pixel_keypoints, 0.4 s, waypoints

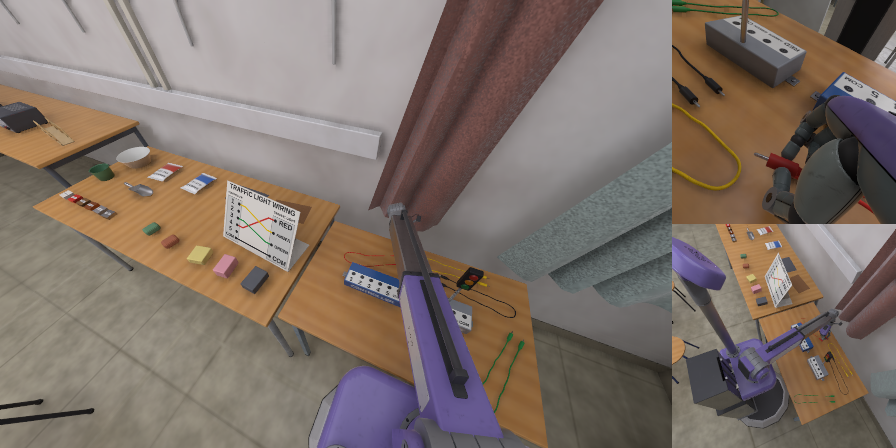R 339 152 1041, 38 62 69, -13 77 -62, 0, tips 18 35 104, 19 59 104, 7 34 78, -8 30 70, -18 31 63. Base. Head 23 49. Camera 926, 0 -66 -75

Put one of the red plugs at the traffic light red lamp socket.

R568526498572544499573550499t500501499i500496498m500500500r500500498l500500501 B492448501 E500500
